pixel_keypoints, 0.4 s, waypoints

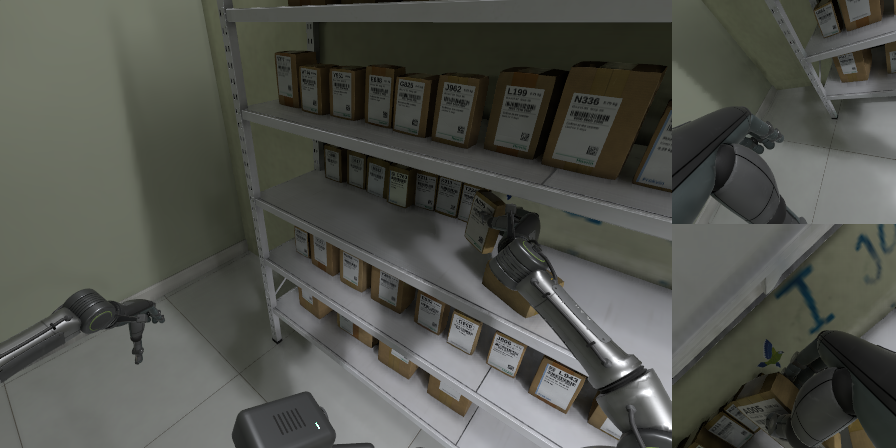R 392 -25 863, -25 -30 92, 96 -17 20, 27, tips 19 31 148, 25 77 149, 4 77 149, -15 76 145, -33 76 130. L -518 314 964, 2 85 52, 4 52 -85, 114, tips 18 13 147, 25 -124 148, 5 -124 149, -15 -125 145, -33 -123 122. Camera 1515, -2 -85 -52

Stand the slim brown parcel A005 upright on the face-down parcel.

R723526413682501435696499425t499519495i500490497m500496498r500497499l500500500 L300620500303698500323640500
